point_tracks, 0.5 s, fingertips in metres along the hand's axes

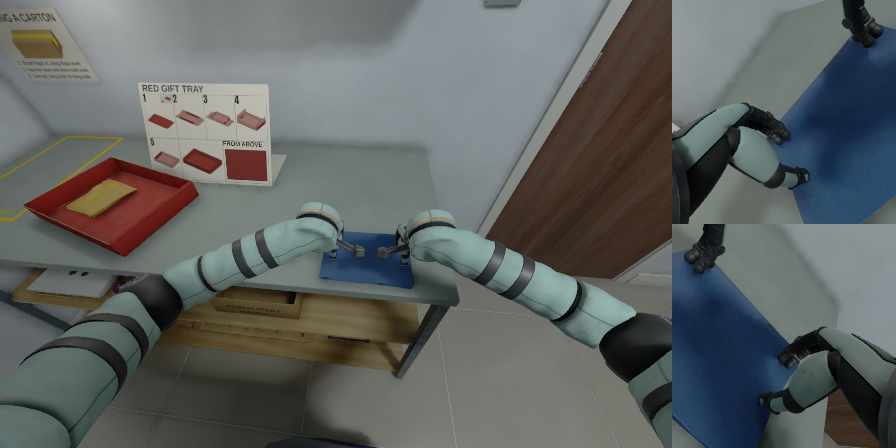R 157 69 615, 2 68 73, 7 -73 68, 44, tips 12 11 104, 18 68 106, 4 68 106. L 0 58 633, 2 68 73, -18 72 -67, 43, tips 12 -11 105, 18 -67 105, 3 -68 105. Base. Head 8 36. Camera 1311, -3 -68 -73
0: (409.8, 216.9, 0.527)
1: (401.6, 263.1, 0.593)
2: (399.0, 241.4, 0.637)
3 thumb: (0.012, 0.011, 0.104)
4 index: (0.018, 0.068, 0.106)
5 middle: (0.004, 0.068, 0.106)
10: (333.7, 211.9, 0.545)
11: (332.6, 256.9, 0.612)
12: (337.2, 236.7, 0.654)
13 thumb: (0.012, -0.011, 0.105)
14 index: (0.018, -0.067, 0.105)
15 middle: (0.003, -0.068, 0.105)
base: (0.000, 0.000, 0.000)
head: (0.138, 0.629)

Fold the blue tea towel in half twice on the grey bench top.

0: (408.7, 220.7, 0.535)
1: (400.8, 266.0, 0.601)
2: (398.2, 244.3, 0.645)
10: (334.1, 215.3, 0.553)
11: (332.9, 259.4, 0.620)
12: (337.5, 239.2, 0.662)
13 thumb: (0.013, -0.011, 0.105)
15 middle: (0.004, -0.067, 0.105)
